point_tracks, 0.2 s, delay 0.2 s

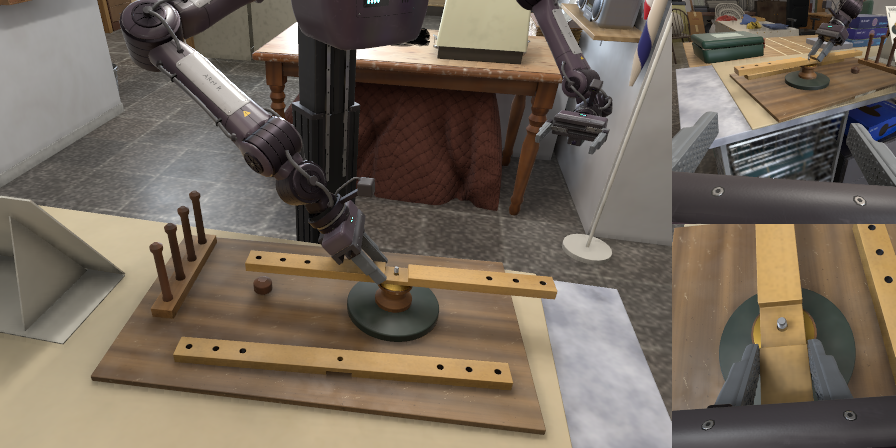R 76 77 864, 64 69 35, -13 54 -83, 40. L 535 -190 1138, -63 52 -58, -77 -31 56, 110. Base. Camera 645, 2 -83 -55
0: (334.6, 220.0, 0.822)
1: (378.8, 256.6, 0.889)
2: (377.0, 277.3, 0.839)
10: (581.7, 121.1, 1.207)
11: (536.5, 135.6, 1.174)
12: (594.1, 147.6, 1.101)
base: (0.000, 0.000, 0.000)

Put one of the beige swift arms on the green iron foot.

0: (334.4, 222.2, 0.825)
1: (378.7, 255.2, 0.900)
2: (376.2, 283.0, 0.834)
10: (581.7, 121.1, 1.208)
11: (536.5, 135.6, 1.174)
12: (594.1, 147.6, 1.102)
